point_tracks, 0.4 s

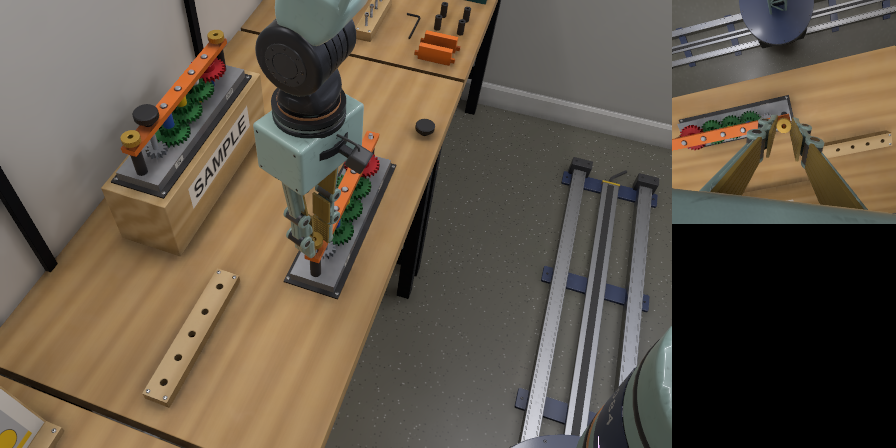R -33 15 956, 0 63 78, -66 59 -47, 26. Camera 878, 0 -62 -78
0: (310.8, 179.1, 0.863)
1: (323.2, 224.1, 0.967)
2: (302.4, 242.4, 0.945)

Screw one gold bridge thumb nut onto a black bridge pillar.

0: (310.9, 184.3, 0.869)
1: (317.4, 233.5, 0.968)
2: (308.5, 241.3, 0.958)
